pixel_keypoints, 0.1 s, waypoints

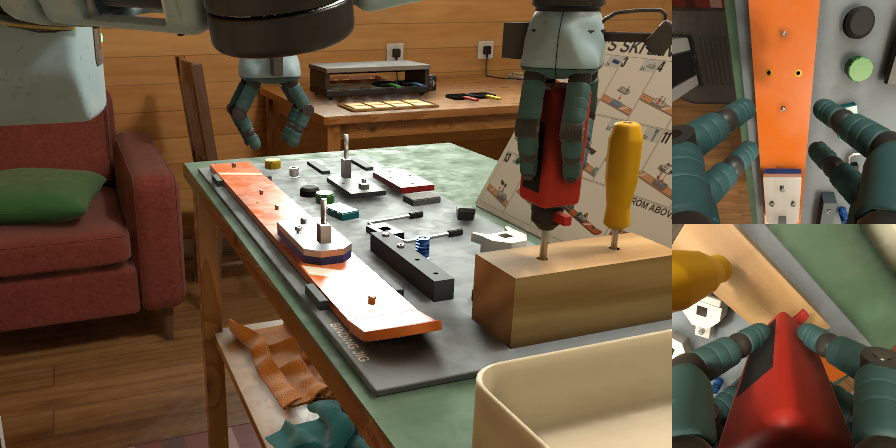R 199 -57 666, 0 95 30, -42 27 -87, 17, tips 19 -17 129, 19 17 130, -19 19 130, -19 -19 131. L -94 -127 1054, 0 95 30, 94 -10 33, 40, tips 19 28 131, 19 -28 131, -19 -28 131, -19 28 131. Base. Camera 1140, 0 -95 -30

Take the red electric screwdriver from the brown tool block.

R732122474722316467718321485t499520491i500468481m500465479r500537478 L431241500453366500413370500t500499500i500500500m500500500r500500500 B500500500
